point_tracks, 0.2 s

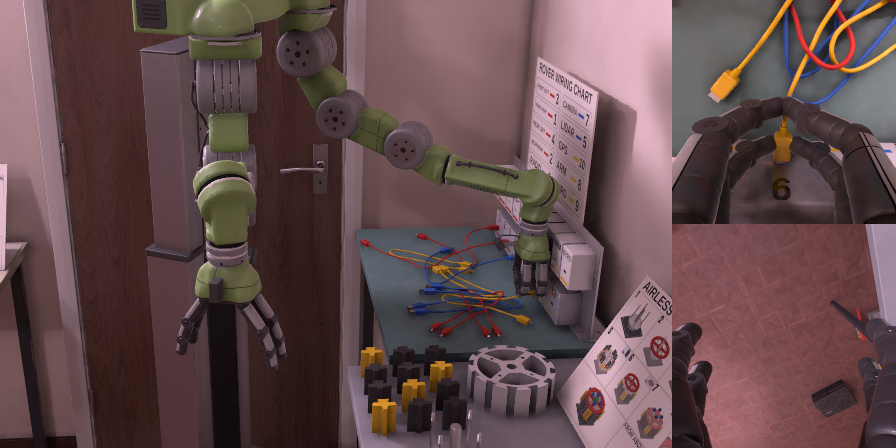R -160 190 1300, -1 93 37, 96 11 -27, 126, tips 18 -74 147, 18 74 147, -18 74 147, -18 -74 147. L 446 156 1982, 0 92 38, -10 -38 92, 0, tips 19 3 145, 18 -6 145, -18 -13 146, -18 12 146. Base. Camera 918, 1 -93 -37
0: (227.2, 276.3, 1.256)
1: (186.7, 340.3, 1.320)
2: (275.1, 355.1, 1.281)
3: (0.018, -0.074, 0.147)
4: (0.018, 0.074, 0.147)
5: (-0.018, 0.074, 0.147)
6: (-0.018, -0.074, 0.147)
10: (531.3, 242.6, 1.936)
11: (525.2, 287.9, 1.991)
12: (527.8, 291.8, 1.973)
13: (0.019, 0.003, 0.145)
14: (0.018, -0.006, 0.145)
15: (-0.018, -0.013, 0.146)
16: (-0.018, 0.012, 0.146)
base: (0.000, 0.000, 0.000)

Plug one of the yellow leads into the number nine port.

0: (228.0, 276.2, 1.257)
1: (187.4, 340.2, 1.320)
2: (275.8, 354.9, 1.281)
10: (533.9, 242.4, 1.937)
11: (528.0, 287.6, 1.992)
12: (530.7, 291.5, 1.973)
13: (0.019, -0.024, 0.127)
14: (0.018, 0.033, 0.117)
15: (-0.018, 0.028, 0.118)
16: (-0.018, -0.029, 0.118)
